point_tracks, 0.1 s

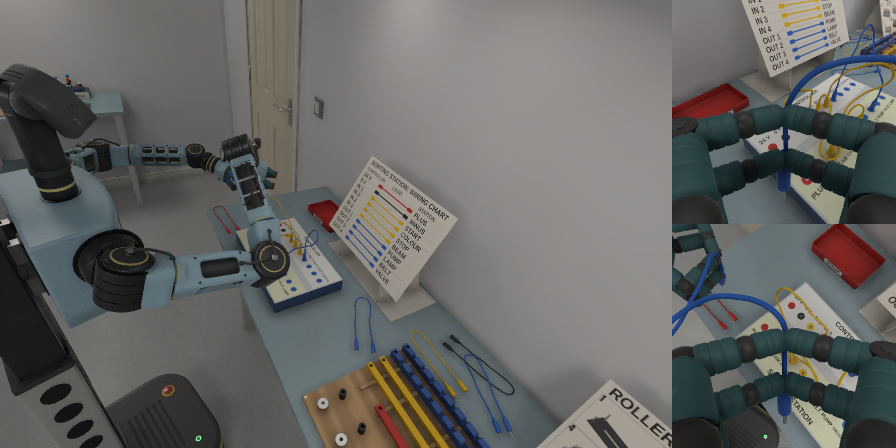R -238 -130 1099, 3 26 96, 98 17 -8, 0, tips 19 -5 109, 19 6 110, -19 6 109, -19 -7 108. L -304 -152 1258, 91 42 0, -25 54 -80, 0, tips 19 5 109, 19 -6 109, -19 -7 108, -19 7 108. Base. Camera 862, 9 -81 -58
0: (248.7, 165.5, 0.983)
1: (256.1, 181.0, 1.100)
2: (262.2, 182.0, 1.098)
3: (0.019, -0.005, 0.109)
4: (0.019, 0.006, 0.110)
5: (-0.019, 0.006, 0.109)
6: (-0.019, -0.007, 0.108)
10: (220.2, 166.8, 1.258)
11: (249.3, 182.1, 1.250)
12: (251.8, 179.6, 1.266)
13: (0.019, 0.005, 0.109)
14: (0.019, -0.006, 0.109)
15: (-0.019, -0.007, 0.108)
16: (-0.019, 0.007, 0.108)
base: (0.000, 0.000, 0.000)

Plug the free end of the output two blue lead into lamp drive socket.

0: (248.8, 165.5, 0.983)
1: (256.1, 181.0, 1.100)
2: (262.3, 182.1, 1.098)
3: (0.019, 0.002, 0.104)
4: (0.019, -0.005, 0.101)
5: (-0.019, -0.003, 0.102)
6: (-0.019, 0.002, 0.101)
13: (0.019, -0.002, 0.104)
14: (0.019, 0.004, 0.101)
15: (-0.019, 0.002, 0.101)
16: (-0.019, -0.002, 0.101)
base: (-0.013, -0.061, 0.069)
